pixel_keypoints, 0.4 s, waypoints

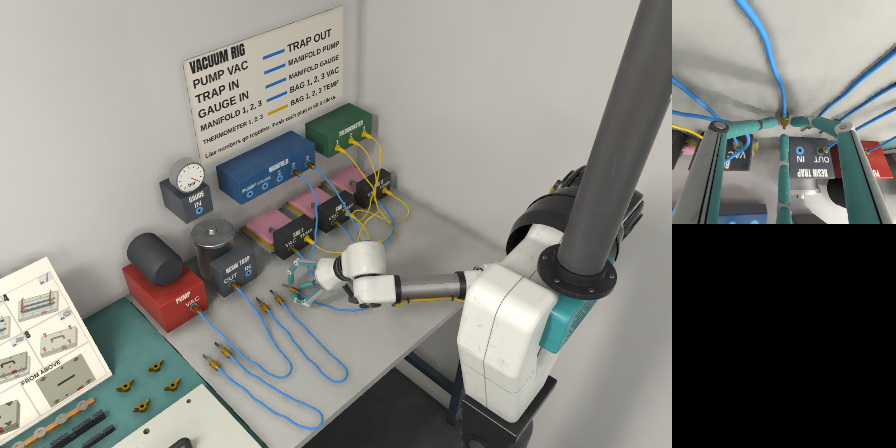R -101 159 1484, -58 28 77, -79 6 -61, 23, tips 0 -18 199, 15 9 199, -15 9 199. Base. Camera 1101, 0 -77 -64

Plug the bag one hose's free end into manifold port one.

R485582505465595504454597507t500501501i497498499m502499500 B500500500
